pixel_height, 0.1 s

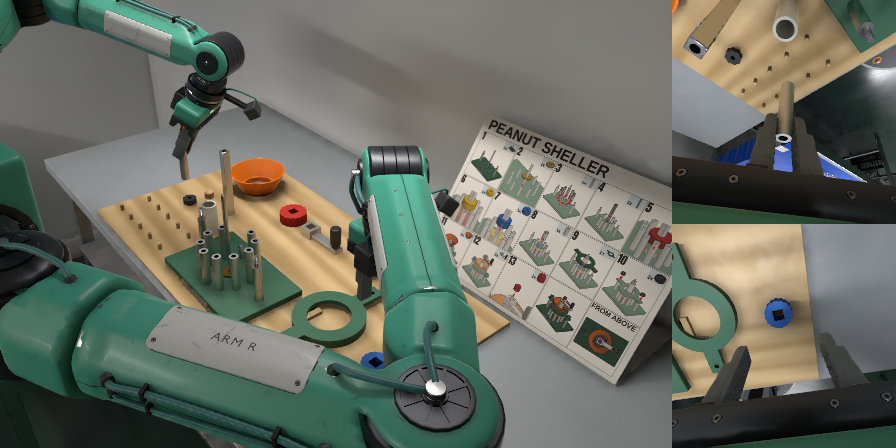R 72 574 677, 0 100 0, 62 0 -78, 70. L -285 528 1071, -43 90 11, -26 0 -96, 15. Camera 723, 1 54 84, 100 -1 0

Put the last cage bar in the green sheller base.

R382304150 L193156195500500500497
